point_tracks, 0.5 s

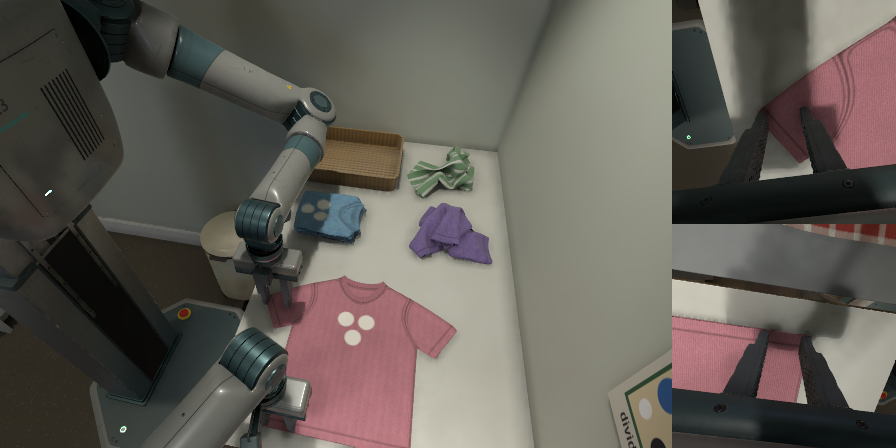R -104 357 701, 1 67 74, -98 -14 14, 38. L -133 170 870, 1 68 74, 98 14 -14, 40. Base. Camera 772, -1 -67 -74
0: (268.7, 396.4, 0.612)
1: (293.3, 422.1, 0.697)
2: (262.8, 415.5, 0.705)
10: (269.0, 266.8, 0.782)
11: (289.0, 300.4, 0.866)
12: (263.6, 296.0, 0.875)
base: (0.000, 0.000, 0.000)

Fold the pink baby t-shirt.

0: (270.0, 397.4, 0.614)
1: (292.6, 422.6, 0.699)
2: (265.8, 416.7, 0.706)
10: (270.1, 268.0, 0.783)
11: (288.4, 301.1, 0.868)
12: (266.0, 297.2, 0.876)
base: (0.000, 0.000, -0.001)
